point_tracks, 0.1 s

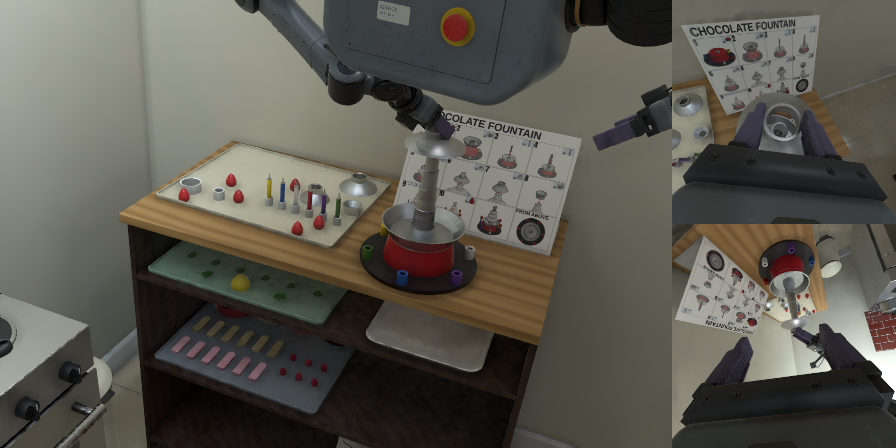R 510 -165 1257, -62 28 73, -65 33 -68, 94. L 219 -208 1470, 57 34 74, 61 43 -67, 51. Base. Camera 861, 7 -87 -49
0: (676.5, 106.9, 1.169)
1: (623.2, 125.8, 1.296)
2: (600.0, 140.9, 1.218)
10: (409.2, 99.9, 1.380)
11: (448.5, 132.0, 1.446)
12: (425.2, 121.1, 1.493)
base: (0.000, 0.000, 0.000)

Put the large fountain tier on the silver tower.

10: (407.7, 105.6, 1.385)
11: (445.3, 136.5, 1.454)
12: (425.4, 127.0, 1.495)
